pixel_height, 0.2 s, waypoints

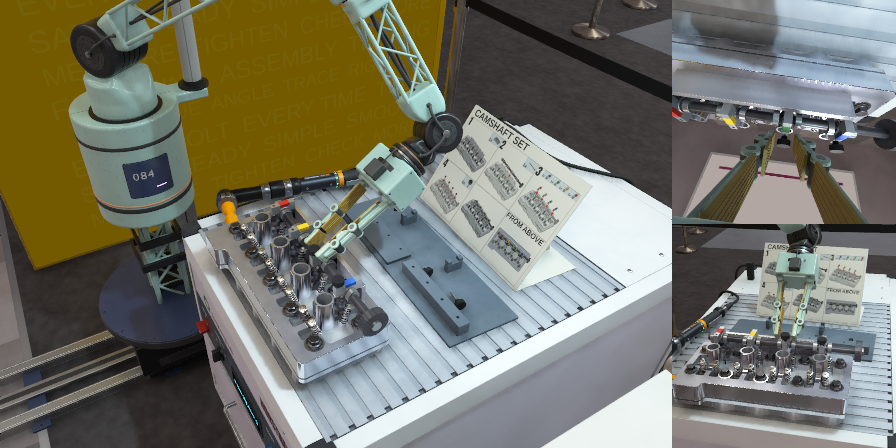R -29 805 928, -71 57 -41, 50 0 -87, 37. Camera 995, 0 63 78, 100 0 0

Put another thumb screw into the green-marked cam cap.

R321243191500500500501
